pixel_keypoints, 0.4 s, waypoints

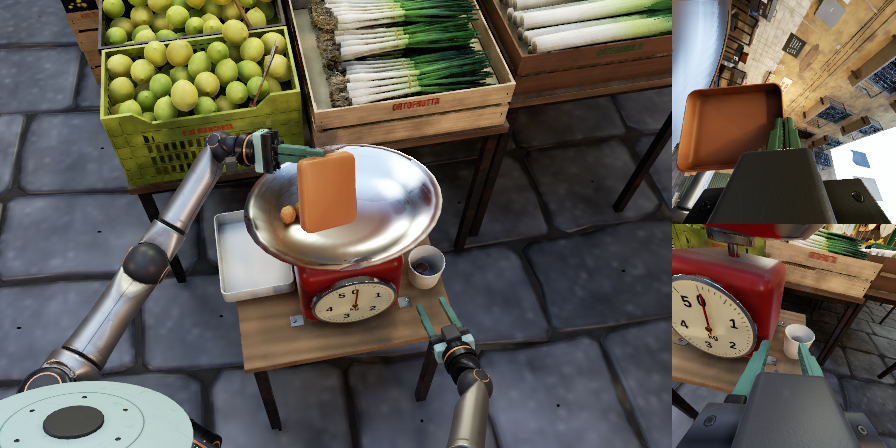R 210 181 1388, -24 -57 79, 95 -29 8, 41. L -32 -131 1232, 91 13 -39, -4 -92 -39, 2. Camera 1983, -1 -55 -83

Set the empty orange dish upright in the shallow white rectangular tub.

R615680500581628500607615500 L398374478452388485452399485
